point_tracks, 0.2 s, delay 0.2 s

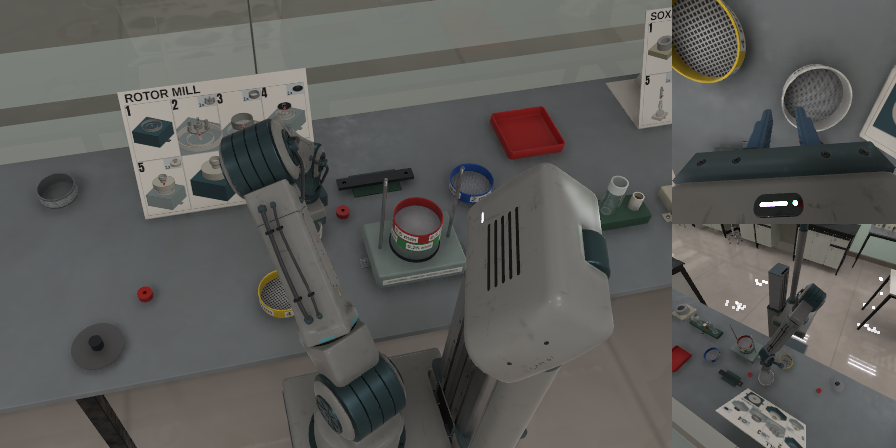R -64 13 1479, 0 63 78, -41 -71 57, 30. Base. Camera 1238, 0 -62 -78
0: (304.1, 192.7, 1.385)
1: (310.3, 237.0, 1.465)
2: (301.5, 220.7, 1.493)
base: (0.000, 0.000, 0.000)

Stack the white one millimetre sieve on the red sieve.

0: (305.5, 206.4, 1.416)
1: (311.1, 249.0, 1.496)
2: (302.4, 232.7, 1.524)
